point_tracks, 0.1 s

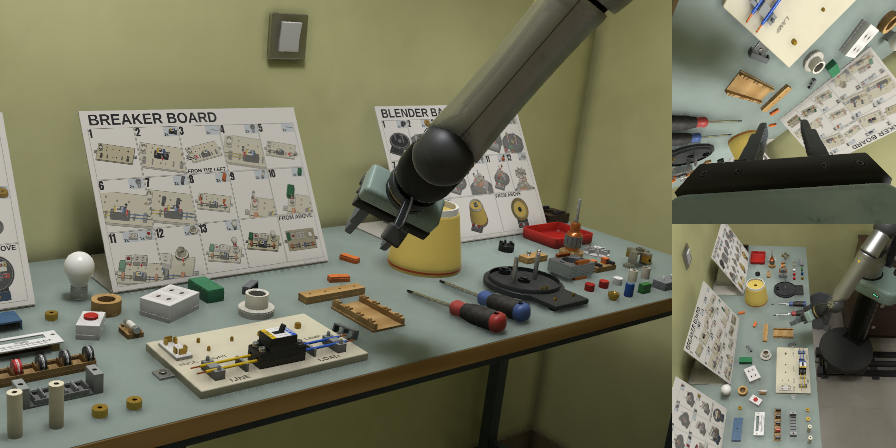R 49 13 1241, -37 44 82, -89 -43 -17, 46. Camera 500, 9 -96 -27
0: (405.8, 192.9, 1.143)
1: (389.2, 241.7, 1.247)
2: (348.6, 221.8, 1.235)

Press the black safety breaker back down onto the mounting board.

0: (392.0, 191.2, 1.133)
1: (380.6, 247.8, 1.230)
2: (339.6, 225.7, 1.227)
